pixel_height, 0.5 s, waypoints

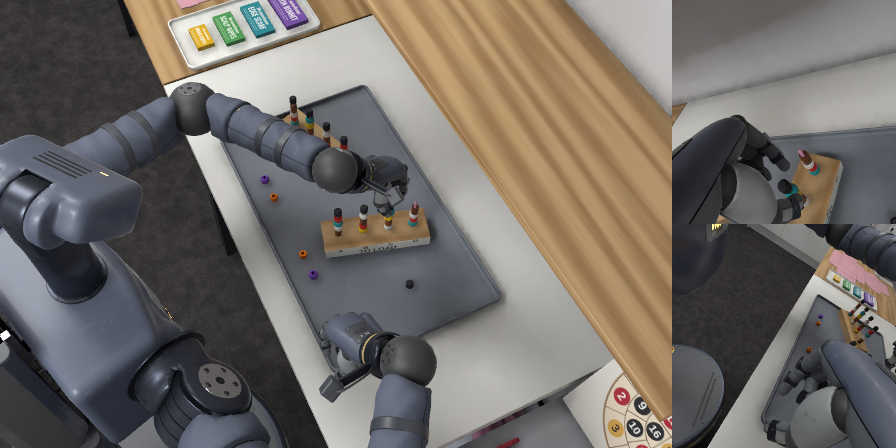R -10 1103 424, -18 98 -6, -48 -3 88, 13, tips 15 27 124, 15 67 125, 6 43 74, -10 40 66, -22 39 60. L 101 1152 750, 17 98 -9, -60 3 -80, 14, tips 15 -26 124, 15 -68 126, 7 -43 73, -10 -41 63, -21 -39 59. Camera 1301, 0 85 52, 100 1 0

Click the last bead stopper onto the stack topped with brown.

R333361198500500500500t500500500i500500500m500500500r500500500l500500500 L408262077498508502499t500500500i500500500m500499501r500500503l501500501
